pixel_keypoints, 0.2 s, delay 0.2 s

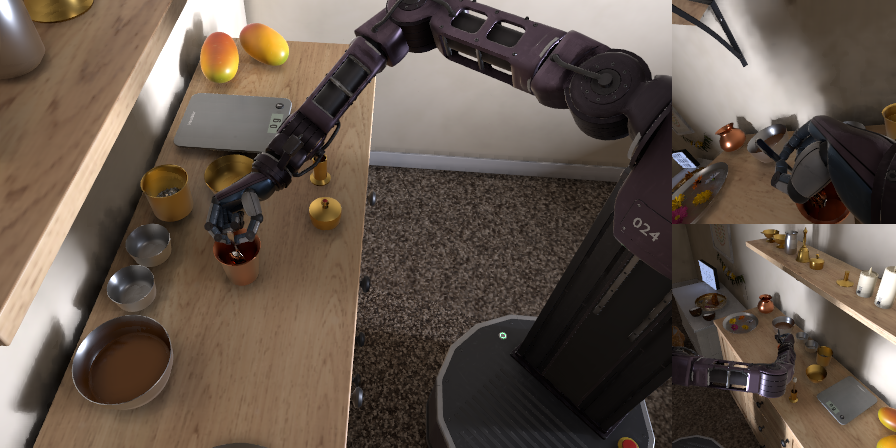R -151 32 779, 0 97 -25, -100 0 -3, 0, tips 15 31 91, 16 45 92, 6 37 54, -8 35 49, -18 35 44. Camera 1553, 0 -63 -78

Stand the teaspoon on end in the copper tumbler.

R400432514404548519391548519t500504498i501496498m500500500r500499501l500500500
